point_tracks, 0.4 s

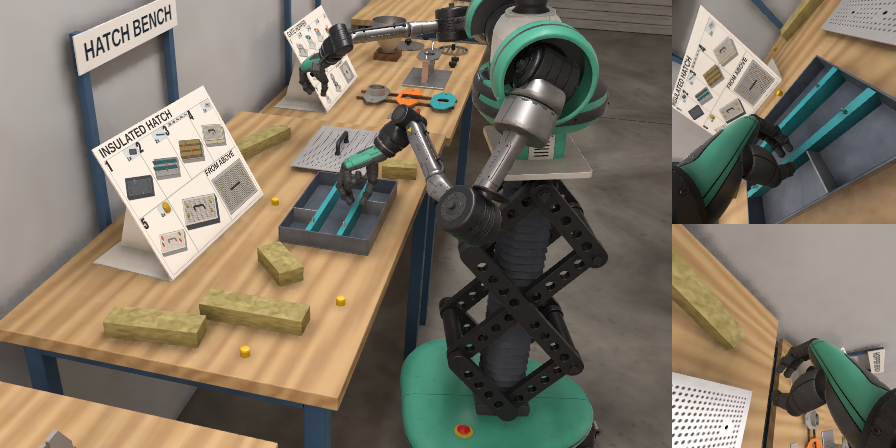R -55 -382 2139, 14 65 75, -83 -33 44, 26, tips 15 26 124, 24 67 125, 7 67 125, -10 40 66, -21 39 59. L 48 -58 1723, -8 96 27, 96 15 -24, 13, tips 15 -33 125, 24 -61 125, 6 -60 126, -10 -43 56, -22 -42 51. Base. Camera 831, 1 -88 -48
0: (308.9, 55.5, 2.049)
1: (322.3, 91.7, 2.129)
2: (309.3, 87.7, 2.149)
3: (0.015, 0.026, 0.124)
4: (0.024, 0.067, 0.125)
5: (0.007, 0.067, 0.125)
6: (-0.010, 0.040, 0.066)
7: (-0.021, 0.039, 0.059)
10: (360.6, 146.6, 1.691)
11: (362.8, 198.9, 1.719)
12: (349.0, 196.9, 1.727)
13: (0.015, -0.033, 0.125)
14: (0.024, -0.061, 0.125)
15: (0.006, -0.060, 0.126)
16: (-0.010, -0.043, 0.056)
17: (-0.022, -0.042, 0.051)
base: (0.000, 0.000, 0.000)

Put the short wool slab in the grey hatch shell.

0: (308.8, 55.6, 2.050)
1: (322.3, 91.8, 2.129)
2: (309.2, 87.8, 2.149)
7: (-0.022, 0.039, 0.059)
10: (360.9, 125.8, 1.667)
11: (365.9, 179.5, 1.694)
12: (346.4, 176.8, 1.705)
13: (0.015, -0.027, 0.125)
14: (0.024, -0.067, 0.125)
15: (0.006, -0.068, 0.125)
16: (-0.010, -0.040, 0.064)
17: (-0.022, -0.040, 0.056)
